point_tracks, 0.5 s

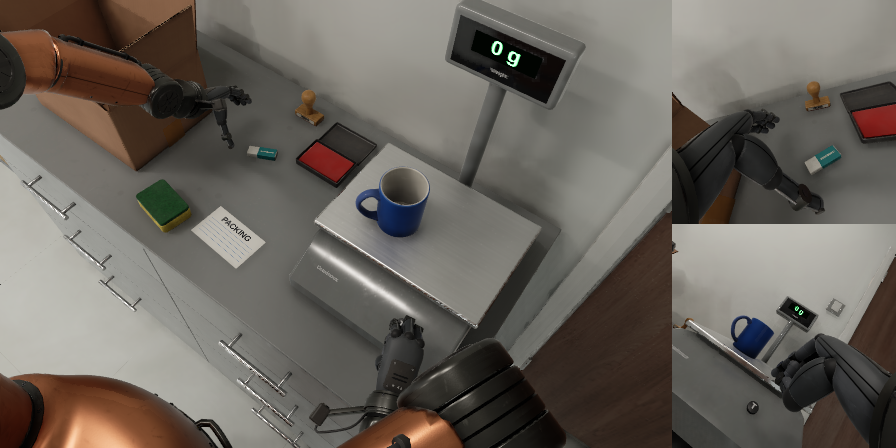R 87 149 776, 10 -36 93, 33 -87 -37, 0, tips 18 37 68, 15 40 105, 5 36 63, -8 33 56. L -192 -201 1052, 41 56 72, -16 82 -54, 81, tips 13 20 98, 18 -99 98, 4 -100 99, -10 -100 96. Camera 1705, 1 -55 -83
0: (394.8, 375.3, 0.665)
1: (391.7, 329.7, 0.780)
2: (396.7, 318.9, 0.772)
3: (0.018, 0.037, 0.068)
4: (0.015, 0.040, 0.105)
5: (0.005, 0.036, 0.063)
6: (-0.008, 0.033, 0.056)
10: (203.2, 76.6, 0.965)
11: (232.0, 140.9, 1.024)
12: (245.3, 104.5, 1.079)
13: (0.013, 0.020, 0.098)
14: (0.018, -0.099, 0.098)
15: (0.004, -0.100, 0.099)
16: (-0.010, -0.100, 0.096)

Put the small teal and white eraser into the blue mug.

0: (394.8, 375.3, 0.665)
1: (391.7, 329.7, 0.780)
2: (396.7, 318.9, 0.773)
10: (203.1, 76.5, 0.965)
11: (233.3, 137.0, 1.030)
12: (243.9, 107.9, 1.074)
13: (0.014, 0.010, 0.103)
14: (0.013, -0.089, 0.104)
15: (0.005, -0.036, 0.065)
16: (-0.008, -0.034, 0.061)
